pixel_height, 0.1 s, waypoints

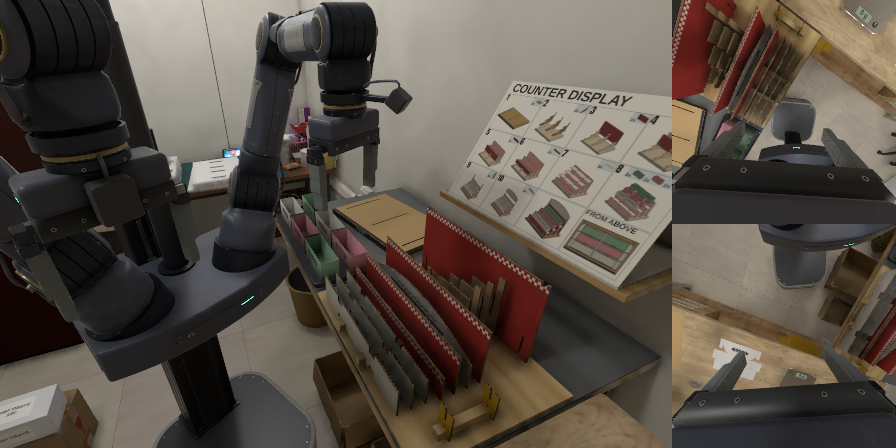R -216 207 287, 0 100 0, 67 0 74, 110. L 10 215 514, 0 100 0, -67 0 -75, 110. Base. Camera 585, -2 47 88, 100 4 0

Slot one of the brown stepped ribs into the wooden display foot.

R135275377 L351193363500500500479 B500500500
